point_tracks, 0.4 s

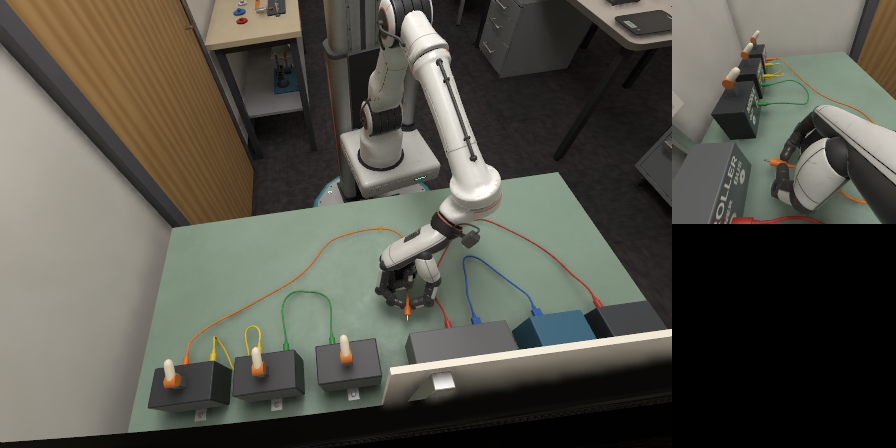R 158 185 716, 10 94 32, -95 -1 32, 0, tips 25 51 155, 27 77 157, 9 64 89, -15 61 79, -32 59 72. Base. Camera 748, -9 -56 -82
0: (404.3, 257.3, 0.677)
1: (410.4, 306.7, 0.712)
2: (401.3, 305.9, 0.719)
3: (0.025, 0.051, 0.155)
4: (0.027, 0.077, 0.157)
5: (0.009, 0.064, 0.089)
6: (-0.015, 0.061, 0.079)
7: (-0.032, 0.059, 0.072)
base: (0.000, 0.000, 0.000)

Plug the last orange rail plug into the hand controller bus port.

0: (401.4, 270.4, 0.667)
1: (420.2, 315.2, 0.705)
2: (411.1, 316.8, 0.709)
3: (0.026, 0.060, 0.151)
4: (0.028, 0.068, 0.153)
6: (-0.015, 0.062, 0.079)
7: (-0.030, 0.059, 0.073)
